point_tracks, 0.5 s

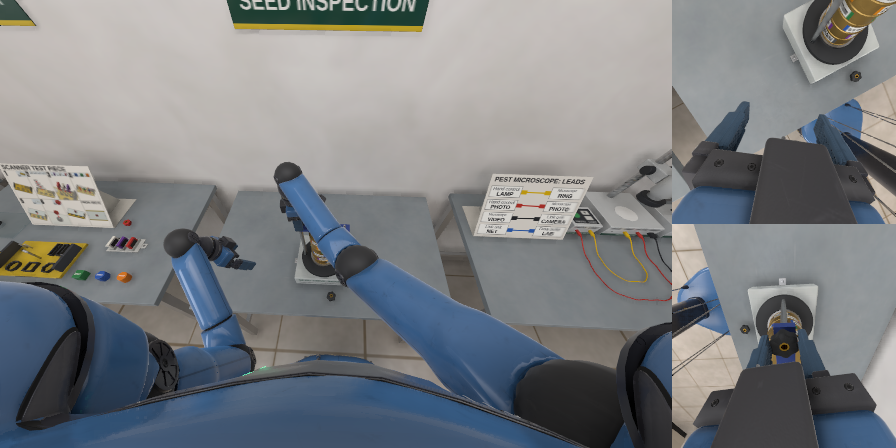R -133 -4 806, 0 58 81, -9 -81 58, 39. L -321 111 764, 28 28 92, 75 53 -39, 94. Base. Camera 1719, 0 -59 -81
0: (293.0, 199.5, 0.708)
1: (298.0, 228.6, 0.789)
2: (298.2, 215.4, 0.823)
10: (213.4, 249.5, 0.654)
11: (250.9, 265.6, 0.742)
12: (231.2, 245.9, 0.786)
base: (0.000, 0.000, 0.000)

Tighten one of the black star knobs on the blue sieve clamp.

0: (292.9, 199.7, 0.708)
1: (295.6, 223.5, 0.802)
2: (300.5, 220.6, 0.809)
10: (213.4, 249.6, 0.653)
11: (250.9, 265.6, 0.741)
12: (231.2, 246.0, 0.786)
